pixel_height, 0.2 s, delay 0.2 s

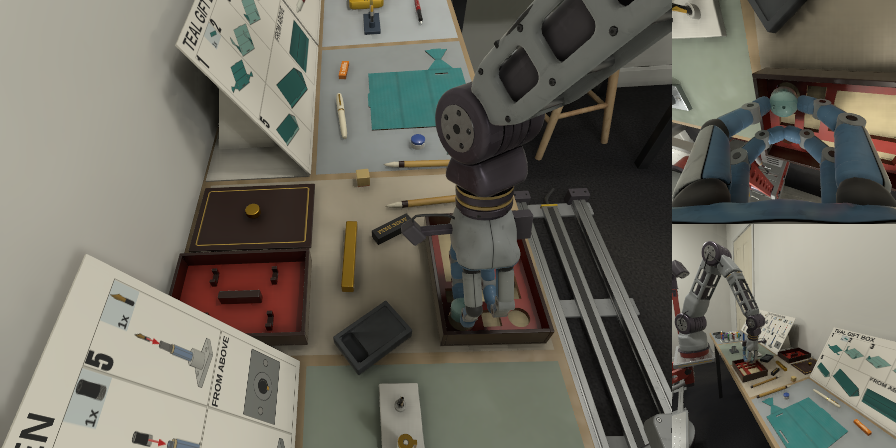R 143 523 270, 7 95 -31, 0 31 95, 26, tips 18 -21 146, 18 21 146, -18 6 141, -18 -5 141. Base. Camera 566, -6 78 62, 100 8 0

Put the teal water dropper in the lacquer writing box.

R476305036500500500485t500516494i500476490m500491495r500509496 B500500500
